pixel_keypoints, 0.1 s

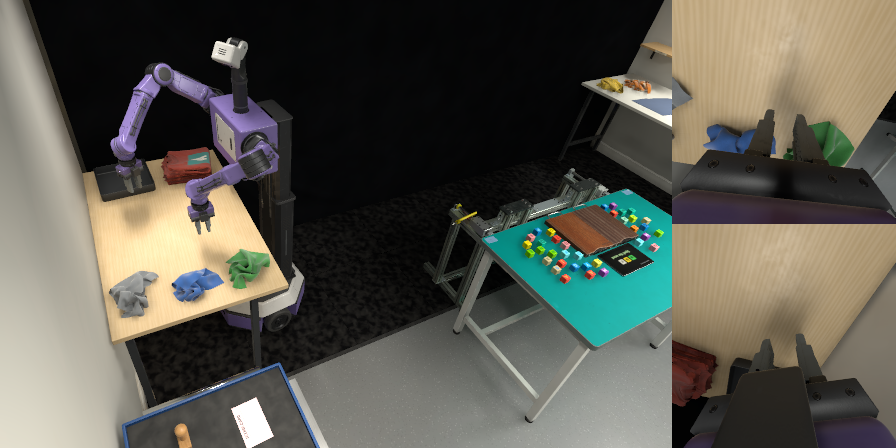R -877 -161 1951, -8 76 65, -52 53 -68, 34. L -552 22 1869, -9 75 65, 86 -27 43, 28. Base. Camera 2219, 8 -75 -65

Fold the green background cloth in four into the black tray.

R293409500 L377486501385517499374521502
